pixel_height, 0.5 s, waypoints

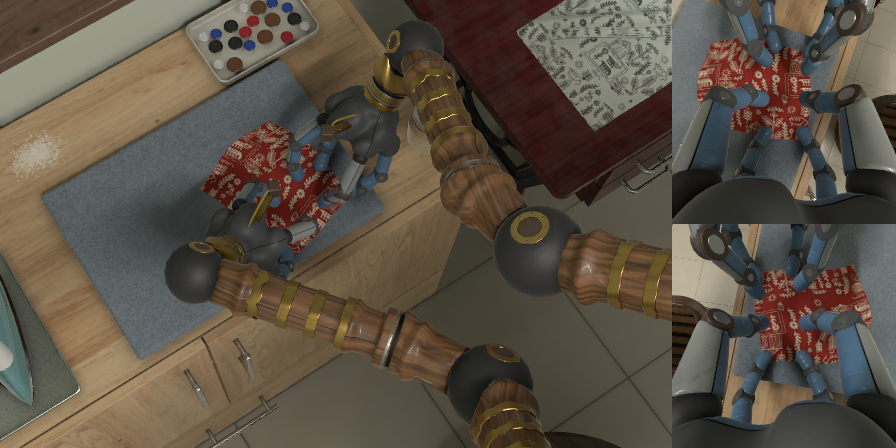R 12 1656 648, -46 79 -41, -6 44 90, 64, tips 0 -42 179, 42 0 179, 0 41 179, -42 0 179. L -59 1657 567, 36 79 50, 90 -44 3, 64, tips 0 42 179, 42 0 179, 0 -41 179, -42 1 179. Camera 1713, 2 94 33, 100 -2 0

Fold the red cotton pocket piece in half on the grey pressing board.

R325182046500501500490t500506500i495500500m499495500r506501499 L278230047500500500490t500495500i495500500m500505499r505499500
